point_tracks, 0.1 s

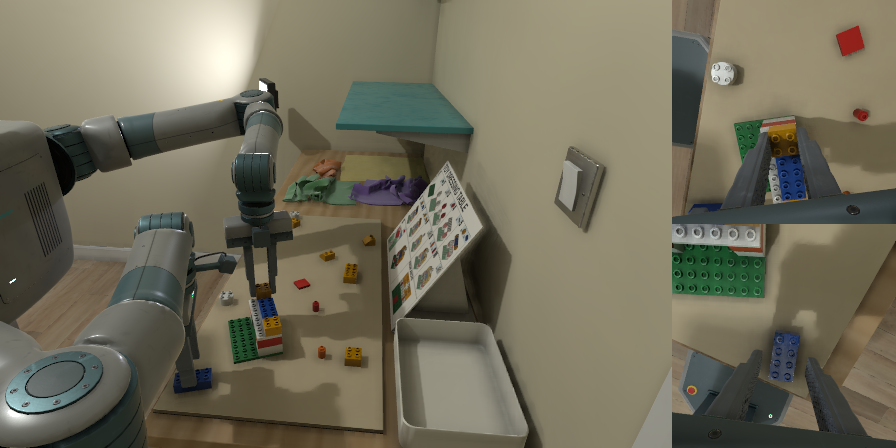R -257 251 733, -1 90 44, 21 43 -88, 52. L -157 136 885, -2 90 44, 95 -12 29, 30. Base. Camera 1384, 2 -90 -44
0: (178.9, 310.3, 0.680)
1: (191.2, 350.5, 0.765)
2: (187.3, 380.6, 0.702)
10: (258.0, 237.3, 0.832)
11: (273.3, 285.1, 0.892)
12: (249.6, 289.0, 0.878)
base: (0.000, 0.000, 0.000)

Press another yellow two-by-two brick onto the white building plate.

0: (178.8, 310.4, 0.680)
1: (191.2, 350.6, 0.765)
2: (187.2, 380.7, 0.702)
10: (259.3, 241.0, 0.831)
11: (267.4, 289.8, 0.886)
12: (258.0, 291.4, 0.880)
